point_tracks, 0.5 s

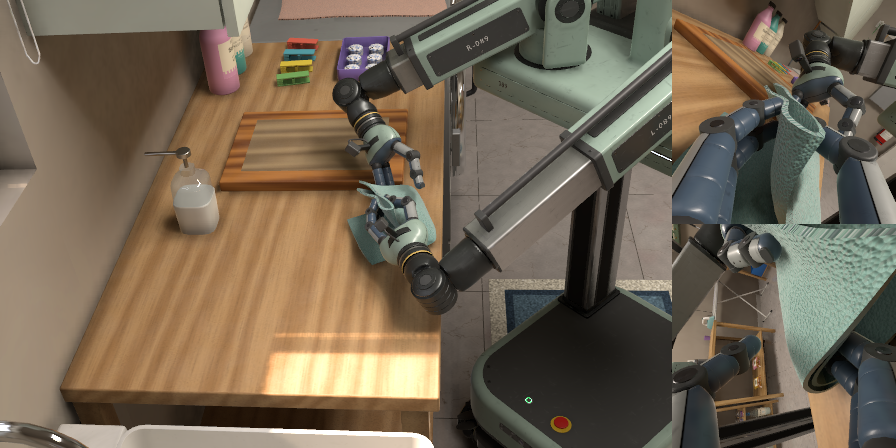R 141 -62 1639, 45 80 -40, -44 59 68, 40, tips 0 -29 145, 12 28 146, -12 28 147. L 87 -33 1581, -30 -58 76, 75 -64 -19, 3, tips 0 12 146, 12 -7 148, -12 -8 147. Camera 1051, -9 -78 -62
0: (379.1, 142.3, 1.687)
1: (417.0, 180.5, 1.619)
2: (401.3, 199.9, 1.660)
3: (0.000, -0.029, 0.145)
4: (0.012, 0.028, 0.146)
5: (-0.012, 0.028, 0.147)
10: (405.7, 244.4, 1.490)
11: (387.0, 201.3, 1.578)
12: (377.6, 209.2, 1.583)
13: (0.000, 0.012, 0.146)
14: (0.012, -0.007, 0.148)
15: (-0.012, -0.008, 0.147)

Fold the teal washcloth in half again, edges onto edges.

0: (369.5, 132.3, 1.696)
1: (404.0, 174.8, 1.634)
2: (388.6, 191.5, 1.679)
4: (0.012, 0.029, 0.146)
5: (-0.012, 0.028, 0.146)
10: (405.7, 244.4, 1.489)
11: (386.4, 201.8, 1.579)
12: (378.2, 208.7, 1.583)
13: (0.000, 0.001, 0.142)
14: (0.012, 0.002, 0.144)
15: (-0.012, 0.001, 0.143)
